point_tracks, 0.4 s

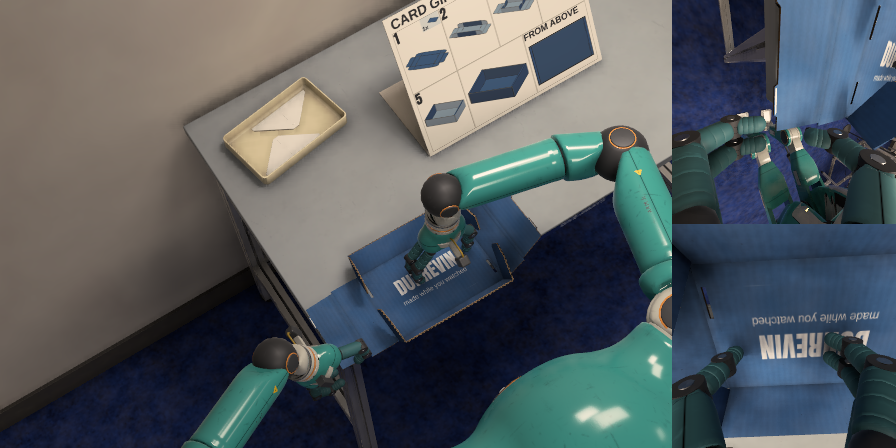R 195 66 1850, 9 48 87, -86 48 -18, 89, tips 0 -54 145, 12 52 146, -12 52 146. L 25 259 1785, 52 18 84, 70 -66 -29, 36, tips 0 28 130, 12 -25 130, -12 -25 130. Base. Camera 1676, -10 -49 -87
0: (441.1, 227.6, 1.746)
1: (465.4, 244.6, 1.860)
2: (415.6, 273.1, 1.841)
3: (0.000, -0.054, 0.145)
4: (0.012, 0.052, 0.146)
5: (-0.012, 0.052, 0.146)
10: (313.0, 363.9, 1.685)
11: (360.1, 358.6, 1.777)
12: (338.1, 378.1, 1.793)
13: (0.000, 0.028, 0.130)
14: (0.012, -0.025, 0.130)
15: (-0.012, -0.025, 0.130)
base: (0.000, 0.000, 0.000)

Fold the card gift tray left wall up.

0: (441.5, 230.2, 1.756)
1: (466.3, 247.2, 1.869)
2: (416.5, 275.7, 1.850)
4: (0.012, 0.053, 0.146)
5: (-0.012, 0.053, 0.147)
10: (329.9, 352.5, 1.691)
11: (377.4, 346.6, 1.782)
12: (352.4, 368.6, 1.800)
13: (0.000, 0.031, 0.130)
14: (0.012, -0.030, 0.130)
15: (-0.012, -0.030, 0.130)
